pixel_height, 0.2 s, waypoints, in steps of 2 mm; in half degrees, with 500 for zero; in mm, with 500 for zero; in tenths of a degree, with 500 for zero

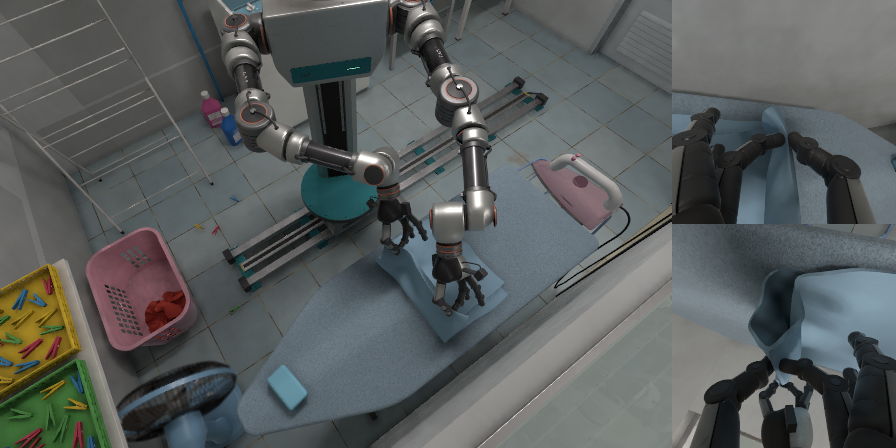R 114 921 422, 19 74 -64, 72 34 61, 0, tips 0 -16 144, 23 78 145, 0 1 139, -23 78 145. L 229 923 251, 9 70 -71, -83 -34 -44, 1, tips 0 12 143, 23 -78 145, 0 -6 141, -23 -78 145. Base. Camera 1913, -6 88 47, 100 7 0

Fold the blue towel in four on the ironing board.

R398251479503500497500t500529484i500500500m500474483r500502499 L449311479502500496499t500473485i500500499m500531480r500500500
